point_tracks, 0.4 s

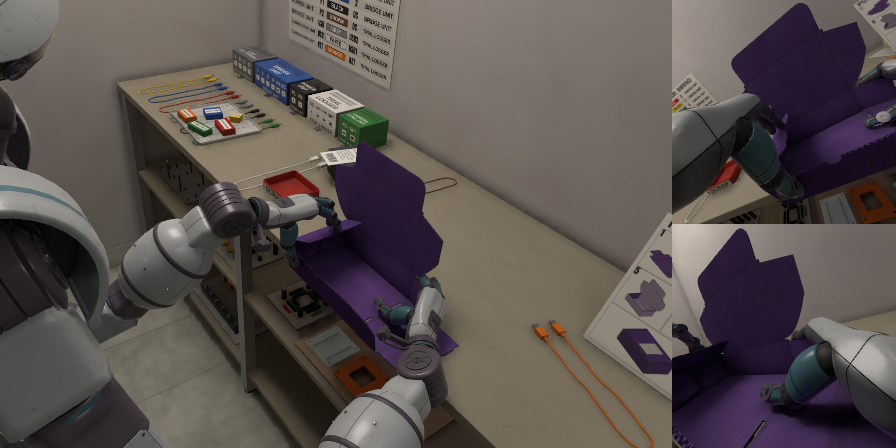R 135 157 1236, -41 -11 91, 72 -65 24, 63, tips 40 20 153, 30 104 154, 6 103 155. L -49 38 1261, 29 59 75, -71 66 -25, 102, tips 21 4 153, 29 -119 154, 6 -118 154. Base. Camera 1697, 6 -82 -57
0: (428.1, 309.3, 1.128)
1: (384.0, 308.6, 1.226)
2: (410.5, 282.7, 1.247)
3: (0.040, 0.020, 0.153)
4: (0.030, 0.104, 0.154)
5: (0.006, 0.103, 0.155)
10: (294.6, 207.1, 1.170)
11: (293.0, 259.0, 1.246)
12: (332.6, 222.0, 1.276)
13: (0.021, 0.004, 0.153)
14: (0.029, -0.119, 0.154)
15: (0.006, -0.118, 0.154)
base: (0.000, 0.000, 0.000)

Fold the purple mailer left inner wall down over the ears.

0: (425.8, 313.1, 1.137)
1: (381.5, 314.2, 1.236)
2: (410.1, 285.3, 1.257)
3: (0.021, 0.012, 0.153)
4: (0.030, 0.101, 0.155)
10: (306.2, 205.4, 1.184)
11: (296.8, 259.0, 1.247)
12: (338.6, 229.2, 1.287)
13: (0.022, 0.001, 0.153)
14: (0.031, -0.117, 0.155)
